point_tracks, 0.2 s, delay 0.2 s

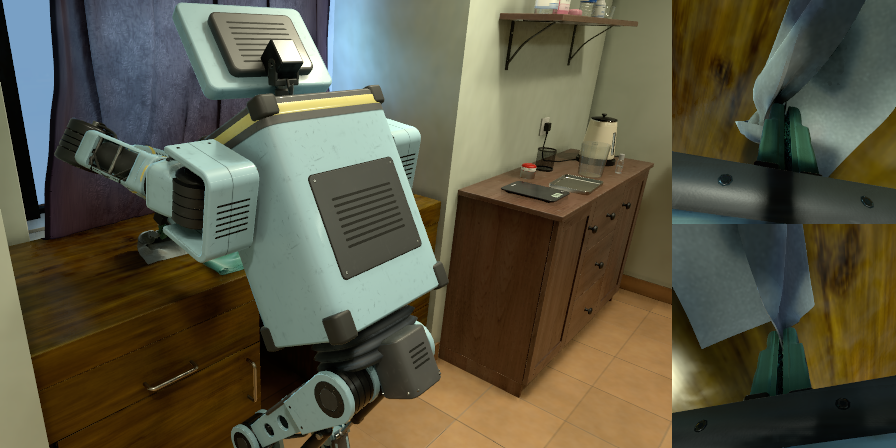R -386 -13 1627, -40 66 63, -61 -71 36, 2. L -501 27 1516, -45 61 65, 68 71 -18, 2. Base. Camera 1399, 4 -93 -36
0: (221.1, 191.7, 1.551)
1: (212.7, 221.3, 1.623)
2: (209.1, 216.3, 1.631)
10: (172.1, 206.2, 1.437)
11: (164.3, 235.0, 1.514)
12: (159.5, 229.5, 1.518)
base: (0.000, 0.000, 0.000)

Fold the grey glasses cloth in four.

0: (227.3, 200.1, 1.538)
1: (216.9, 227.3, 1.614)
2: (213.7, 222.4, 1.620)
10: (178.6, 215.3, 1.425)
11: (168.7, 241.5, 1.504)
12: (163.8, 235.3, 1.507)
